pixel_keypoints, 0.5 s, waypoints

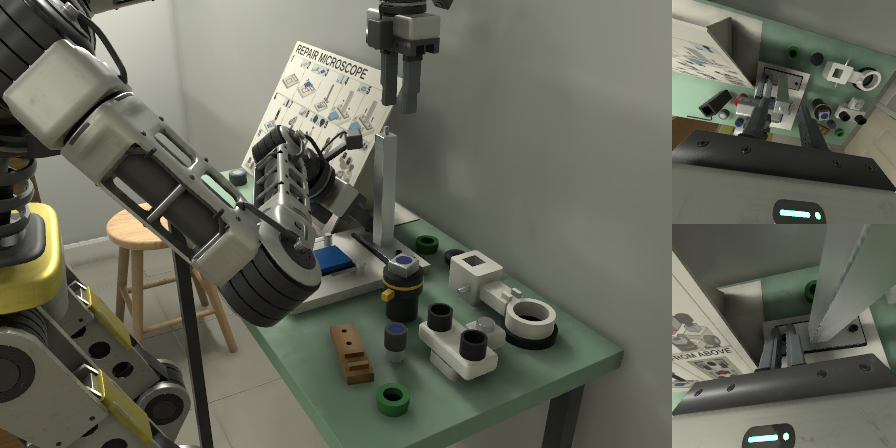R 51 -4 995, 63 46 63, 51 36 -78, 8. L 90 -176 877, 1 90 44, 48 39 -79, 40. Base. Camera 484, -1 -90 -44

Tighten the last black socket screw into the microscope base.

R477429525529490499532499503 B500500500
